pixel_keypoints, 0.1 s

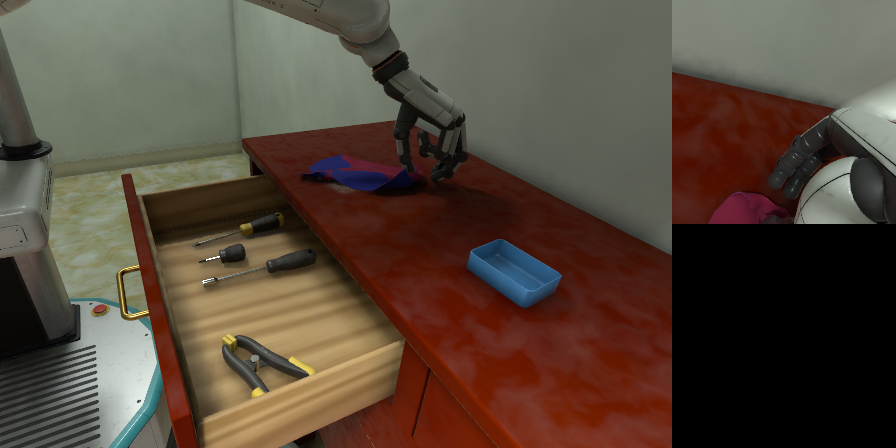R 171 -107 805, -3 85 52, 98 12 -15, 30, tips 21 41 177, 34 92 178, 9 92 178, -14 57 94, -30 55 85. Camera 1111, 5 -85 -52

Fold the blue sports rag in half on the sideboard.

R606326497586417496609419500t500500500i500501500m500500500r500500500l500500500
